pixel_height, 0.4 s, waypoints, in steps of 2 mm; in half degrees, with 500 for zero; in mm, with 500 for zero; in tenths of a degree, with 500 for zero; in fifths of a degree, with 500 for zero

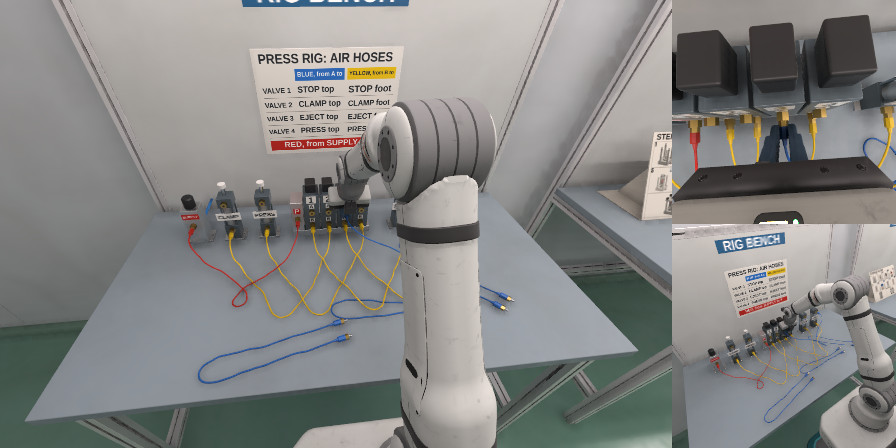R 31 523 675, -5 91 41, 99 0 11, 12. Base. Head -6 40. Camera 1431, 0 64 77, 100 0 0

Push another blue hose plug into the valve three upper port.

R345213454500501500515 B500500500 E500500
